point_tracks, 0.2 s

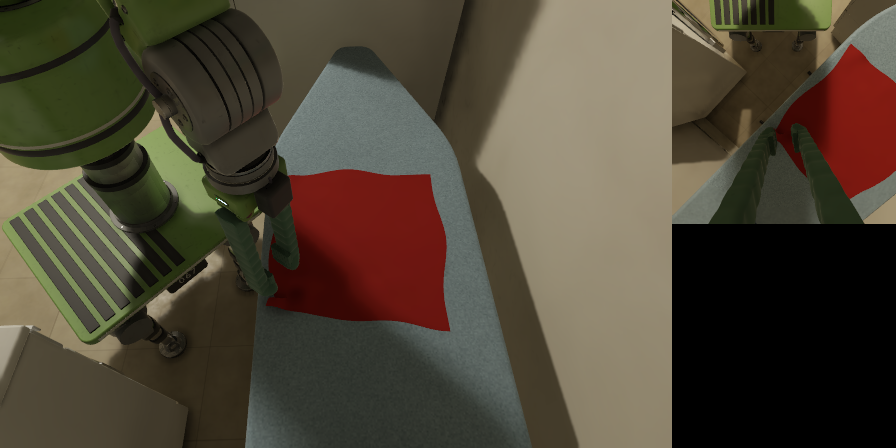R -88 62 567, 1 54 84, 58 -69 43, 27. Camera 1474, -1 -54 -84
0: (259.0, 220.9, 0.466)
1: (262.1, 278.7, 0.557)
2: (283.6, 254.5, 0.577)

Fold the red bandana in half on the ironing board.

0: (260.4, 245.5, 0.485)
1: (254.8, 303.5, 0.571)
2: (293.1, 269.2, 0.600)
